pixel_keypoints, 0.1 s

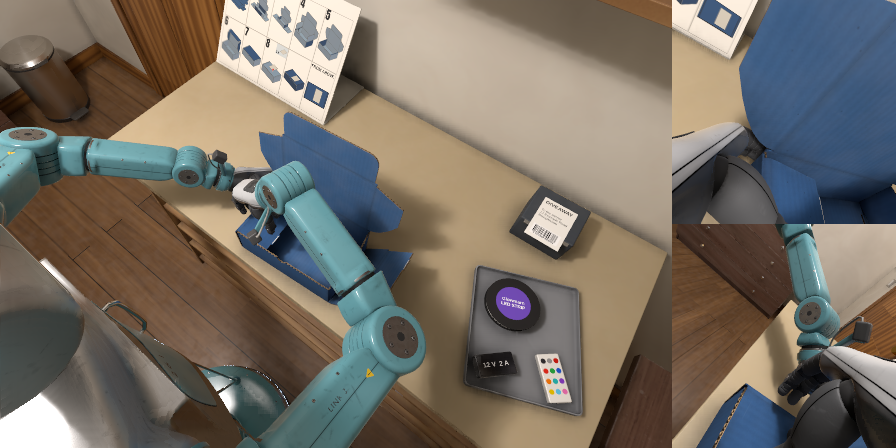R -164 -12 832, 0 50 87, -74 -58 34, 62, tips 15 8 124, 21 85 126, 4 85 126. L -111 -50 916, 74 68 -1, -46 49 -74, 83, tips 14 2 124, 21 -96 126, 4 -96 125. Base. Camera 833, 1 -49 -87

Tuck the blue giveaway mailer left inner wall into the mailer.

R409442519435506519403475515t500500500i500499500m500500500 L413414502439481505462453499t497498500i500500500m500500500 B500500500
